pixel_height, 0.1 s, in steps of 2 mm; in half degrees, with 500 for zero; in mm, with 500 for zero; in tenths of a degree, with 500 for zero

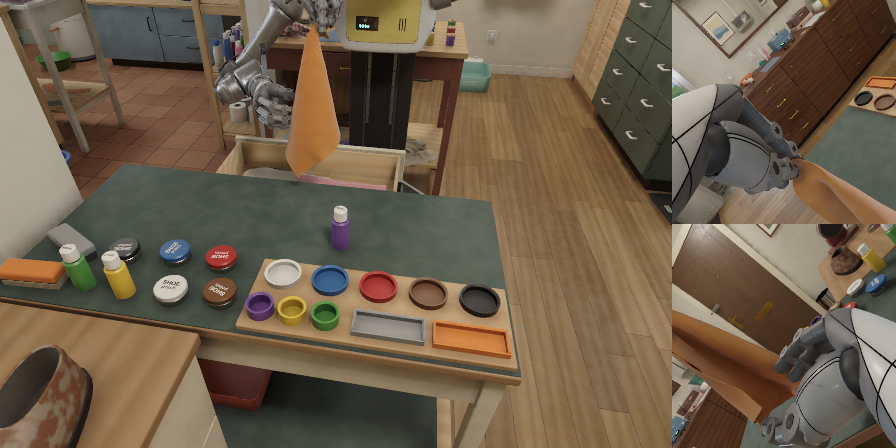R -87 410 930, 88 5 -47, -47 3 -88, 46, tips 14 20 134, 25 82 135, 6 83 135, -11 83 131. L -27 224 881, 24 96 -10, -81 26 53, 0, tips 19 -51 133, 28 -57 137, 6 -46 132, -11 -51 131. Base. Camera 1376, 0 63 78, 100 0 0

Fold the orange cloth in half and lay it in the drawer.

R300104485501513496497t500502500i500499500m500498500r500499500 L321025576500500500500t503473486i493521491m500503498r500499500 B500500500
